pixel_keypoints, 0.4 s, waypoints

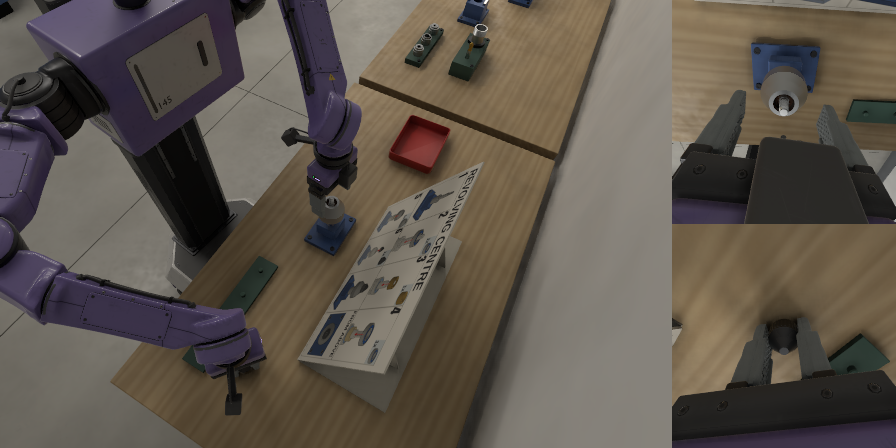R -176 271 758, -3 52 86, -93 30 -21, 29. L -9 -57 814, -3 52 85, -60 67 -43, 78. Base. Camera 809, 3 -52 -85

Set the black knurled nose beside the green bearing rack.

R396685500413705496404711504 L495427558 B500500500
